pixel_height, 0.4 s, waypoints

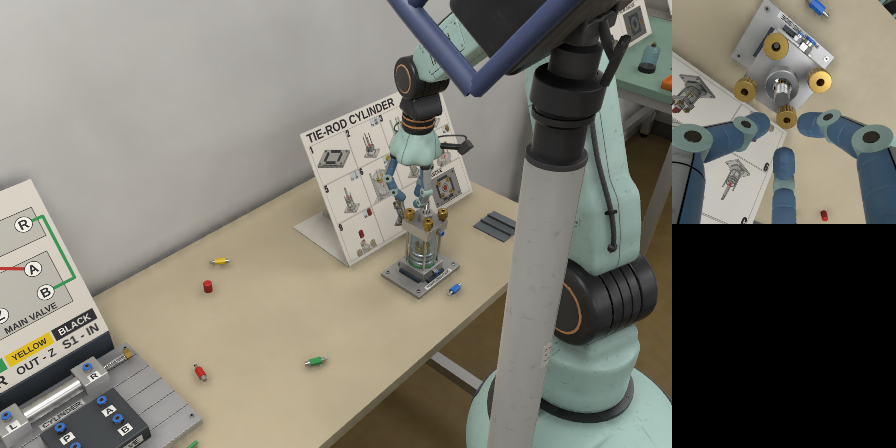R 146 719 1031, 0 100 0, -62 0 -79, 25, tips 0 -21 147, 18 10 146, -17 10 146. Base. Camera 916, 0 61 79, 100 0 0

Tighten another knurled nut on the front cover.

R409207168500462501501t500499500i500500500m500500500 B500500500
